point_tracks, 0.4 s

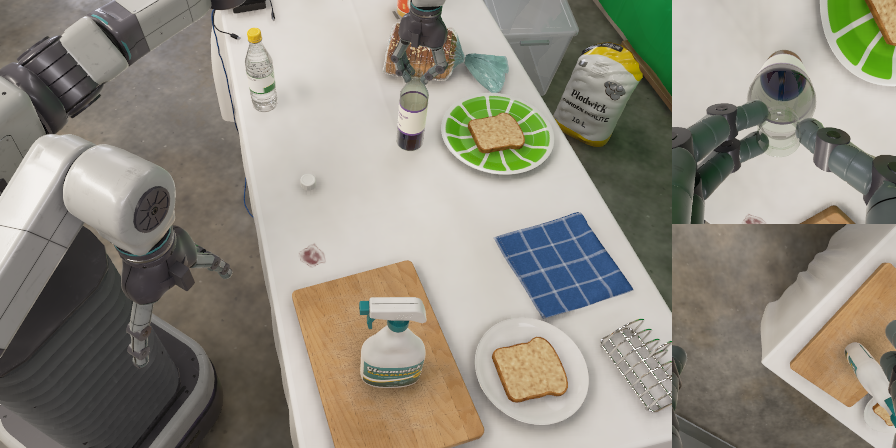R -195 107 748, 2 57 82, 54 -70 48, 126, tips 0 -75 146, 12 74 147, -12 74 147. L 169 -307 1230, 2 57 82, 89 37 -28, 17, tips 0 16 144, 12 -18 146, -12 -17 146. Camera 1046, -2 -57 -82
0: (154.7, 258.3, 0.650)
1: (139.7, 354.9, 0.714)
2: (216.6, 265.7, 0.783)
3: (0.000, -0.075, 0.146)
4: (0.012, 0.074, 0.147)
5: (-0.012, 0.074, 0.147)
10: (422.7, 25.4, 1.131)
11: (425.0, 77.1, 1.224)
12: (408.4, 71.7, 1.235)
13: (0.000, 0.016, 0.144)
14: (0.012, -0.018, 0.146)
15: (-0.012, -0.017, 0.146)

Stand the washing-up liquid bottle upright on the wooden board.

0: (154.3, 258.5, 0.650)
1: (139.6, 355.1, 0.714)
2: (216.4, 265.7, 0.783)
10: (423.7, 15.3, 1.113)
11: (422.7, 67.4, 1.208)
12: (412.5, 64.2, 1.214)
13: (0.000, -0.002, 0.135)
14: (0.012, -0.002, 0.139)
15: (-0.012, -0.002, 0.140)
